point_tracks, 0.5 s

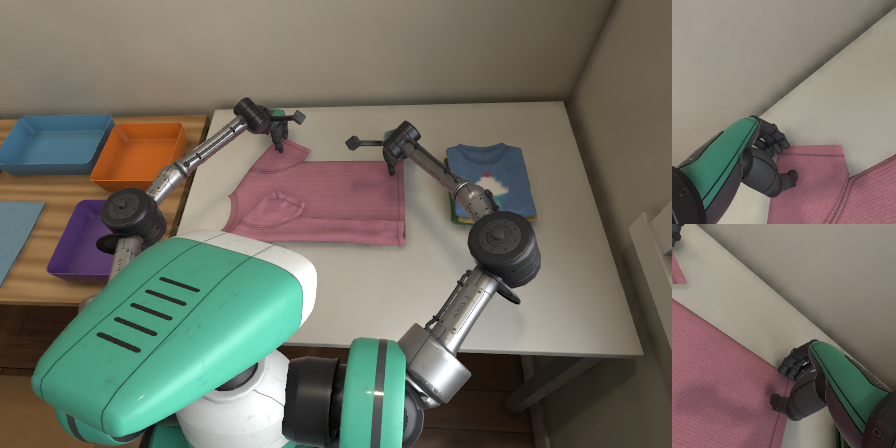R 142 -153 1096, 9 54 84, 7 -84 54, 33, tips 15 23 124, 21 71 125, 4 71 125, -12 72 122, -28 74 109. L -148 -224 1171, 9 54 84, -7 84 -53, 34, tips 15 -22 124, 21 -71 125, 4 -71 125, -12 -72 122, -28 -73 109. Base. Camera 1642, -9 -54 -84
0: (391.6, 129.1, 0.995)
1: (390.6, 171.2, 1.081)
2: (390.5, 155.4, 1.110)
3: (0.015, 0.023, 0.124)
4: (0.021, 0.071, 0.125)
5: (0.004, 0.071, 0.125)
6: (-0.012, 0.072, 0.122)
7: (-0.028, 0.074, 0.109)
10: (271.3, 107.3, 1.070)
11: (279.4, 148.2, 1.156)
12: (282.1, 133.6, 1.185)
13: (0.015, -0.022, 0.124)
14: (0.021, -0.071, 0.125)
15: (0.004, -0.071, 0.125)
16: (-0.012, -0.072, 0.122)
17: (-0.028, -0.073, 0.109)
base: (0.000, 0.000, 0.000)

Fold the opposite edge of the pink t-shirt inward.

0: (391.6, 130.6, 0.999)
1: (390.6, 172.6, 1.085)
2: (390.5, 156.6, 1.114)
4: (0.022, 0.071, 0.125)
7: (-0.028, 0.073, 0.109)
10: (271.9, 109.0, 1.075)
11: (280.1, 148.7, 1.163)
12: (282.4, 135.9, 1.189)
13: (0.016, -0.028, 0.124)
14: (0.021, -0.068, 0.125)
16: (-0.012, -0.067, 0.122)
17: (-0.028, -0.068, 0.109)
